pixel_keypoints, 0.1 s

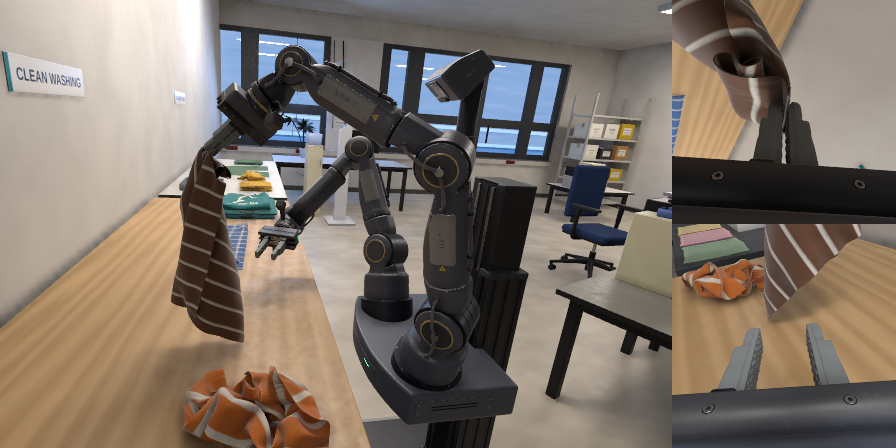R -193 83 1035, -23 45 -86, -97 -13 19, 36. L -242 -151 736, -78 58 25, -58 -50 -64, 3. Base. Camera 1318, 7 -96 -28

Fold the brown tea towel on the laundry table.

R445513499440545498418541500 L417326497369380499375387497 B500500500
